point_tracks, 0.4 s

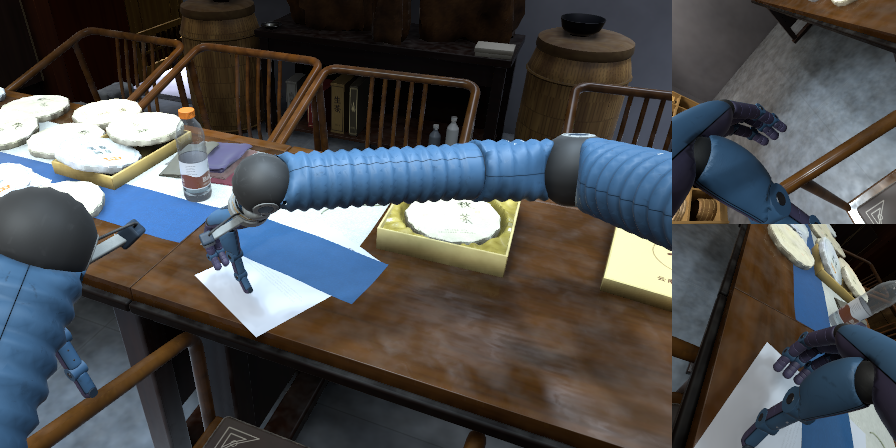R -178 84 955, 0 84 55, -64 -42 64, 71, tips 15 -4 144, 23 81 142, 6 83 142, -10 84 137. L -327 160 610, 0 84 55, 92 22 -33, 116, tips 15 27 139, 23 -111 142, 6 -111 142, -11 -111 137. Camera 652, 0 -83 -55
0: (223.9, 212.8, 0.889)
1: (246.1, 284.3, 0.925)
2: (218.6, 259.5, 0.984)
3: (0.015, -0.004, 0.144)
4: (0.023, 0.081, 0.142)
5: (0.006, 0.083, 0.142)
6: (-0.010, 0.084, 0.137)
10: (3.5, 283.8, 0.544)
11: (86.7, 387.3, 0.587)
12: (-4.9, 349.7, 0.632)
13: (0.015, 0.027, 0.139)
14: (0.023, -0.111, 0.142)
15: (0.006, -0.111, 0.142)
16: (-0.011, -0.111, 0.137)

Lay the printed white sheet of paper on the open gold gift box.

0: (224.9, 217.9, 0.895)
1: (247.0, 288.9, 0.931)
2: (219.3, 263.5, 0.990)
3: (0.015, -0.004, 0.141)
4: (0.023, 0.083, 0.142)
5: (0.006, 0.082, 0.141)
10: (3.3, 283.9, 0.543)
11: (86.5, 387.4, 0.587)
12: (-5.1, 349.7, 0.632)
